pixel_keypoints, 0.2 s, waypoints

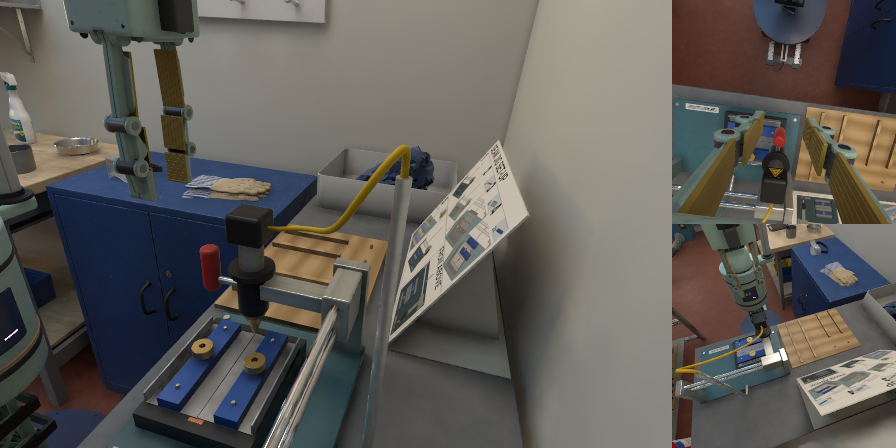R -231 -68 514, -6 90 44, 28 -41 87, 60. Camera 439, 5 -90 -44

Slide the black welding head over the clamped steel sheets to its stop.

done
